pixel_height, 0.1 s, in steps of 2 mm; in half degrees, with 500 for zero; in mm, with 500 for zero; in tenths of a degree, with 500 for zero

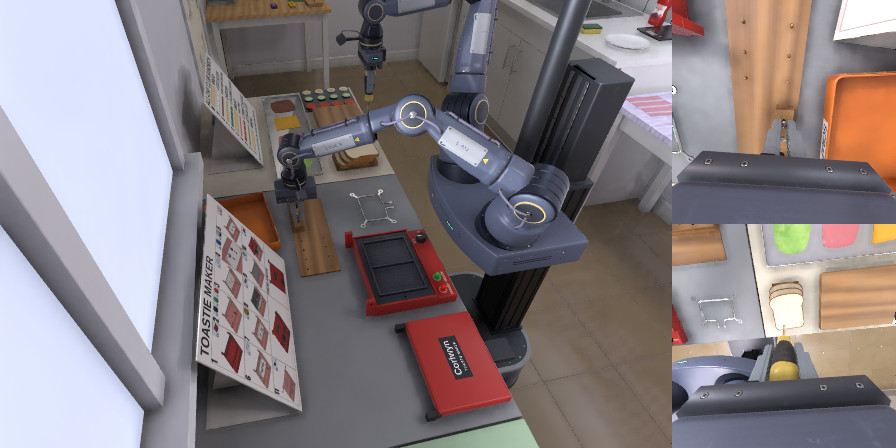R 96 581 1238, 0 100 0, -20 0 98, 29. L -117 815 899, 0 100 1, -98 0 -20, 8. Base. Camera 1691, -1 69 73, 100 1 0

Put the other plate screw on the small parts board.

R367085555500500500471 L297216435500500500498 B500500500
